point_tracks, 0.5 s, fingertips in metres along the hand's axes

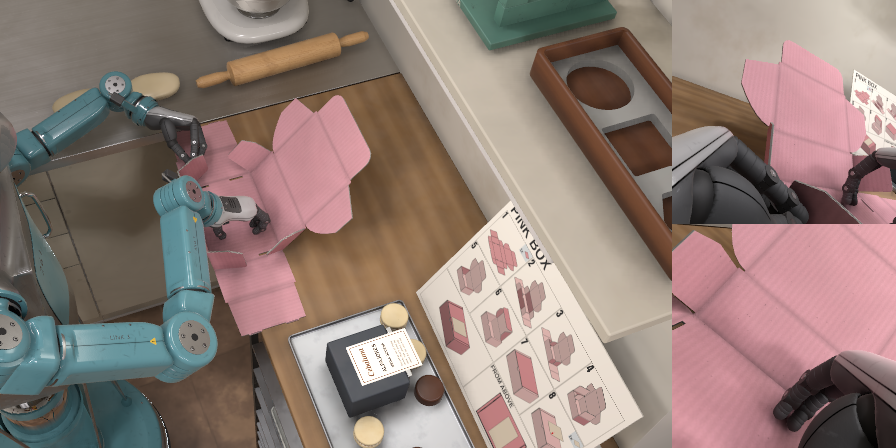R -194 11 1696, -6 49 87, 94 -27 22, 50, tips 15 15 125, 21 79 125, 4 80 126. L -296 -128 1750, 31 93 -19, -94 29 -16, 0, tips 13 -44 123, 21 -49 125, 3 -48 124. Base. Camera 2353, 6 -55 -83
0: (234.8, 197.4, 1.591)
1: (220.2, 233.5, 1.688)
2: (254.0, 223.9, 1.703)
3 thumb: (0.015, 0.015, 0.125)
4 index: (0.021, 0.079, 0.125)
5 middle: (0.004, 0.080, 0.126)
10: (174.1, 107.4, 1.772)
11: (185.7, 161.8, 1.748)
12: (195.2, 159.1, 1.751)
13 thumb: (0.013, -0.044, 0.123)
14 index: (0.021, -0.049, 0.125)
15 middle: (0.003, -0.048, 0.124)
base: (0.000, 0.000, 0.000)

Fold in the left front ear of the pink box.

0: (235.3, 198.8, 1.594)
1: (219.9, 234.9, 1.691)
2: (254.6, 225.1, 1.707)
3 thumb: (0.015, 0.014, 0.125)
5 middle: (0.004, 0.081, 0.126)
10: (179.9, 115.0, 1.751)
11: (191.8, 170.2, 1.727)
12: (201.4, 167.4, 1.730)
13 thumb: (0.018, -0.066, 0.113)
14 index: (0.019, -0.034, 0.118)
15 middle: (0.004, -0.043, 0.121)
